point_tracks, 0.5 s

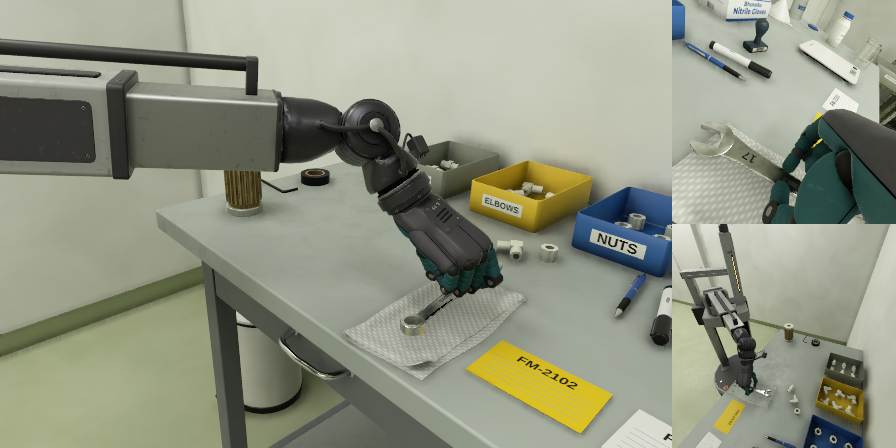R 154 84 671, 13 82 55, 77 27 -58, 0, tips 18 34 105, 19 59 104, 7 33 70, -8 29 64, -17 31 57. Camera 386, 0 -91 -41
0: (458.2, 209.8, 0.604)
1: (451.2, 287.5, 0.677)
2: (465.7, 292.9, 0.665)
3: (0.018, 0.034, 0.105)
4: (0.019, 0.059, 0.104)
5: (0.007, 0.033, 0.070)
6: (-0.008, 0.029, 0.064)
7: (-0.017, 0.031, 0.057)

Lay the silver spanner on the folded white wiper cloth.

0: (462.9, 227.4, 0.594)
1: (455.4, 304.5, 0.666)
2: (470.3, 310.3, 0.655)
3: (0.018, 0.041, 0.100)
4: (0.020, 0.051, 0.099)
5: (0.007, 0.032, 0.070)
6: (-0.008, 0.029, 0.063)
